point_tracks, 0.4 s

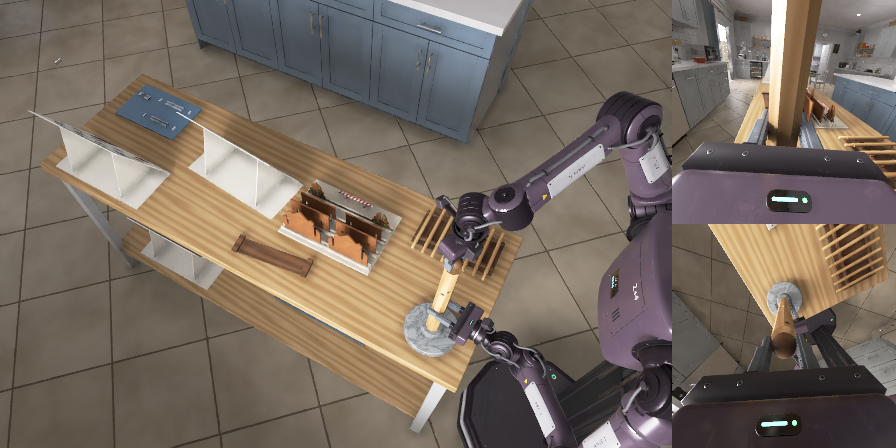R 285 89 1204, 2 54 84, 80 -51 31, 34. L 283 230 1430, -81 -49 33, 59 -69 43, 38. Base. Camera 2375, -2 -54 -84
0: (464.4, 234.1, 1.103)
1: (446.2, 266.4, 1.195)
2: (462.5, 254.4, 1.212)
10: (472.8, 327.5, 1.391)
11: (439.9, 296.4, 1.442)
12: (429.7, 311.8, 1.418)
base: (0.000, 0.000, 0.000)

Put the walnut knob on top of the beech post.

0: (463.8, 234.8, 1.106)
1: (447.2, 265.9, 1.200)
2: (460.5, 256.1, 1.213)
10: (472.6, 328.6, 1.394)
11: (438.8, 299.0, 1.444)
12: (430.4, 311.6, 1.424)
